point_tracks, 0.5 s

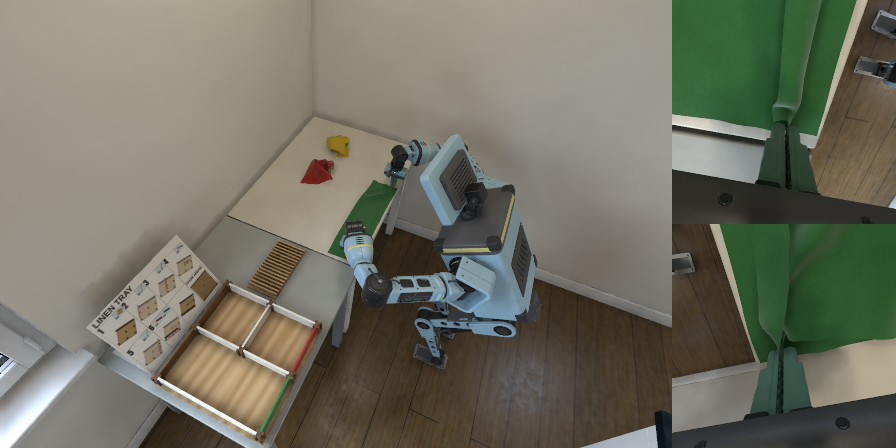R 309 -214 1970, -4 64 77, -91 -34 24, 2. L 76 158 1654, 1 66 75, 91 31 -28, 2. Base. Camera 2191, 4 -64 -77
0: (395.6, 166.7, 1.878)
1: (393.9, 184.2, 1.967)
2: (390.0, 182.9, 1.973)
10: (352.5, 241.3, 1.564)
11: (353.9, 258.5, 1.651)
12: (349.5, 256.9, 1.657)
base: (0.000, 0.000, 0.000)

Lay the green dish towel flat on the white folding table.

0: (396.3, 166.5, 1.876)
1: (394.4, 183.9, 1.965)
2: (390.0, 182.4, 1.971)
10: (352.9, 241.2, 1.562)
11: (353.6, 258.1, 1.650)
12: (349.4, 256.5, 1.656)
